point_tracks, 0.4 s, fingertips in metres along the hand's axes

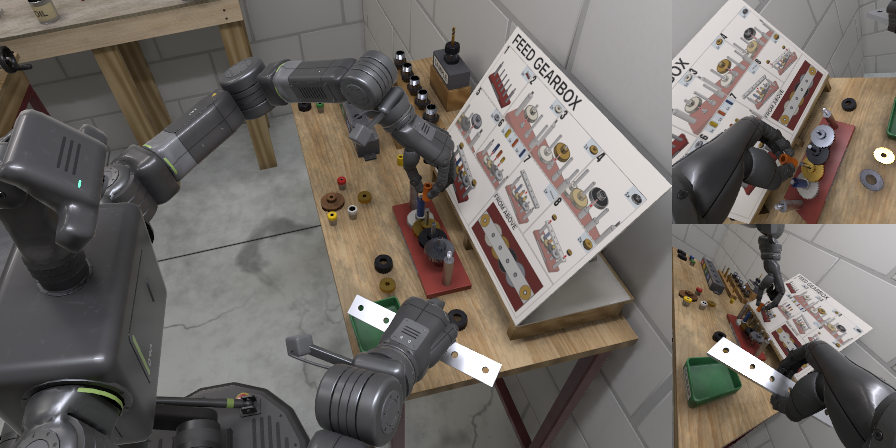R 119 159 709, 30 37 88, 47 -86 20, 26, tips 15 25 124, 24 66 126, 6 67 125, -10 43 56, -22 42 51. L 162 -64 893, 10 66 75, -93 -21 31, 7, tips 15 -36 124, 24 -57 125, 6 -57 125, -11 -43 56, -22 -42 51. Base. Camera 782, -10 -66 -74
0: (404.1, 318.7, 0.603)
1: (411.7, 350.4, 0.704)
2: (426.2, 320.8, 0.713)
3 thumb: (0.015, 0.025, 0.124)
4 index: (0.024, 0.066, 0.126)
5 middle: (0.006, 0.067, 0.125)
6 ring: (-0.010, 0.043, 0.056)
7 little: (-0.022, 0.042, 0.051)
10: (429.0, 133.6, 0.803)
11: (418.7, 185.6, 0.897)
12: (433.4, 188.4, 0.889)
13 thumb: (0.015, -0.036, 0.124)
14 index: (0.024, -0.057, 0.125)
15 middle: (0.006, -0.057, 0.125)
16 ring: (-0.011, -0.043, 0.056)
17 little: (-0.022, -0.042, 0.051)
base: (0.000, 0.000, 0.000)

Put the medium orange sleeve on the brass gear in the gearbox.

0: (403.9, 318.2, 0.603)
1: (413.9, 345.2, 0.705)
2: (423.7, 325.1, 0.711)
3 thumb: (0.018, 0.050, 0.116)
4 index: (0.022, 0.054, 0.122)
5 middle: (0.006, 0.056, 0.121)
7 little: (-0.021, 0.042, 0.051)
10: (429.7, 145.0, 0.814)
11: (421.5, 195.7, 0.907)
12: (432.4, 197.8, 0.900)
13 thumb: (0.015, -0.046, 0.121)
14 index: (0.023, -0.053, 0.124)
15 middle: (0.006, -0.050, 0.122)
16 ring: (-0.011, -0.043, 0.055)
17 little: (-0.021, -0.041, 0.051)
